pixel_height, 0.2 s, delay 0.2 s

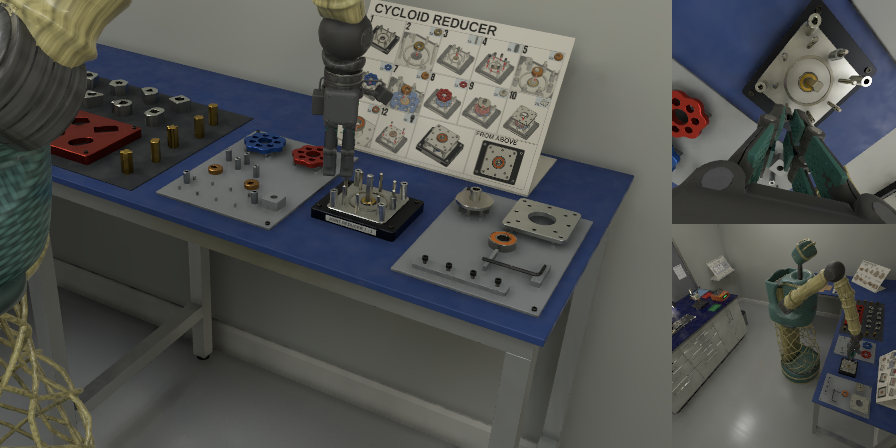R 34 644 1329, 0 100 0, -6 0 -100, 11. Base. Camera 722, 2 50 87, 100 -5 0

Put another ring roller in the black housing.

R337176053500500500489 B500500500
